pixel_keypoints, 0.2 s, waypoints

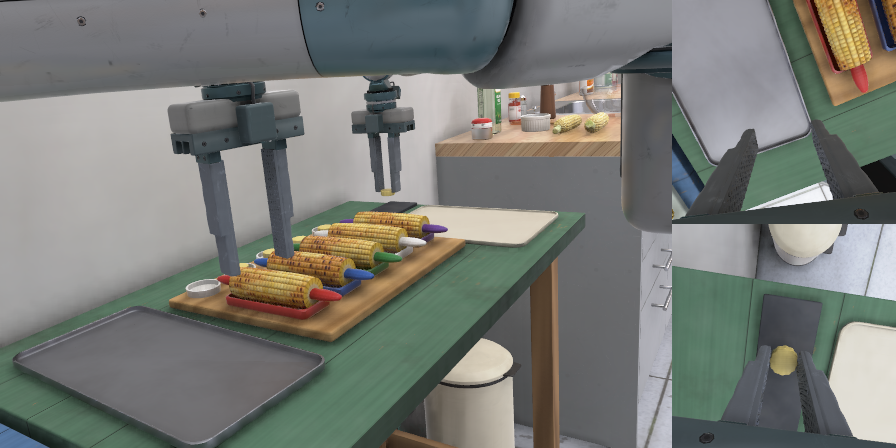R 113 -83 1328, 10 96 25, 82 6 -57, 29. L -84 32 653, 10 96 25, 76 -24 60, 57. Base. Camera 321, -10 -96 -25

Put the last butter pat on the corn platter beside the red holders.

R526363450523449450540450451 L404377499449529499389559499 B500500500
